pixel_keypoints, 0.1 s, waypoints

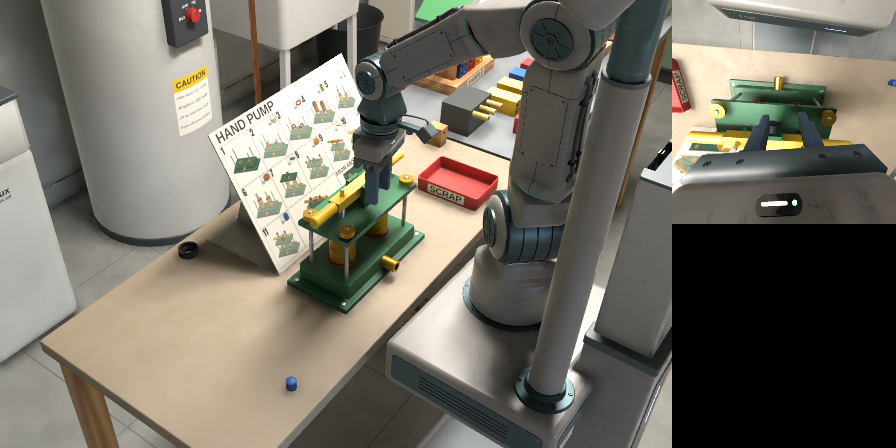R 75 -61 1318, 0 79 62, -45 55 -70, 40. Base. Camera 965, 0 -79 -61

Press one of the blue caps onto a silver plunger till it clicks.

R540361489544435491533463489 B500500500
